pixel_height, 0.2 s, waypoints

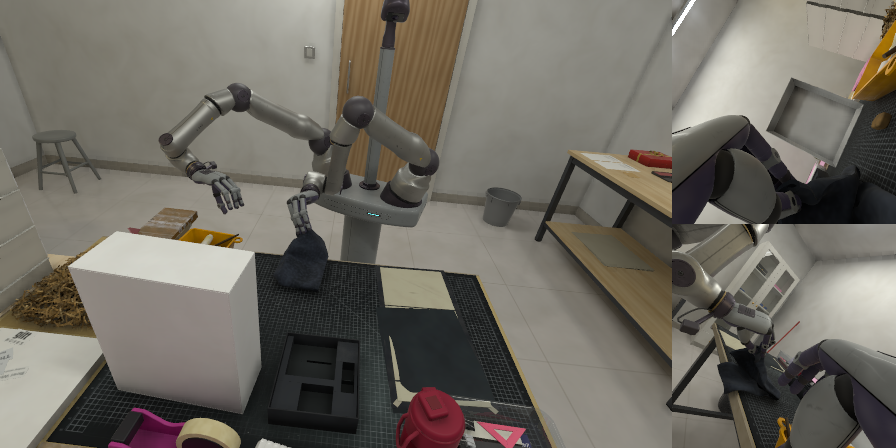R -304 535 984, 46 82 -33, 66 -57 -49, 75, tips 17 5 137, 27 97 138, 6 97 138, -16 98 134. L -66 541 877, 19 56 -80, 45 68 58, 1, tips 17 -38 138, 23 -56 138, 5 -55 139, -12 -53 134. Camera 654, 4 50 86, 100 -7 0

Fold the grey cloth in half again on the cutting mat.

R230206119500500500499t500500500i500500500m500500500r500500500 L298226127504502501499t502479493i499510495m500507497r499499500
